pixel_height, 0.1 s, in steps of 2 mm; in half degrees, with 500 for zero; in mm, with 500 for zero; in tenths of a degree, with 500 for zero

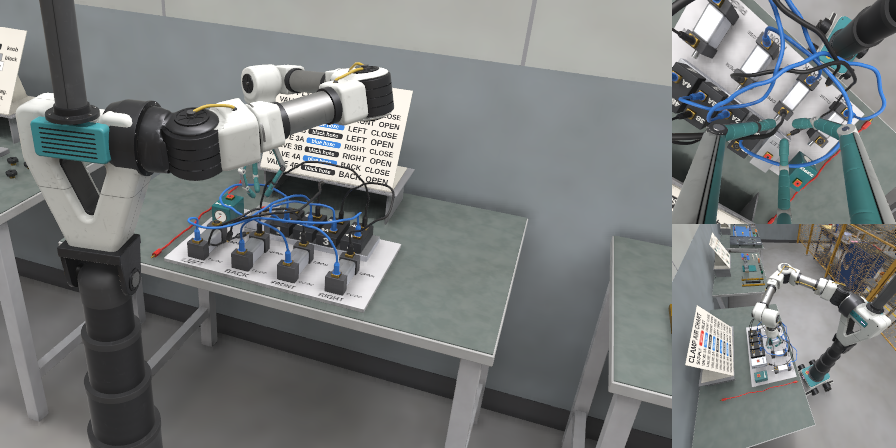R -163 777 1562, -1 100 -5, -98 0 20, 29, tips 0 -21 199, 18 11 199, -18 10 199. Base. Camera 1803, 2 48 87, 100 -5 0

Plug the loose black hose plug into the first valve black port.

R257187518500500500504t500498500i502501500m498501500 B500500500
